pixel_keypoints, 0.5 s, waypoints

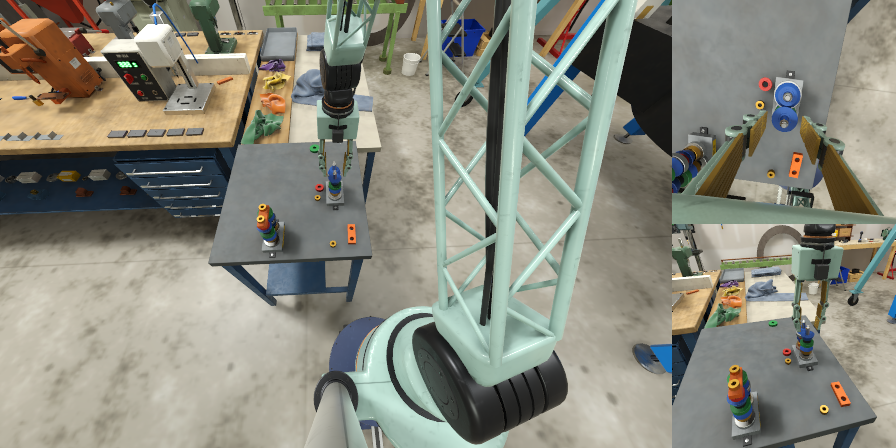R -4 -205 836, -4 50 86, 100 -2 5, 61. Camera 793, 0 -51 -86

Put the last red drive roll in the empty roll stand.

R492355458481395471503401456
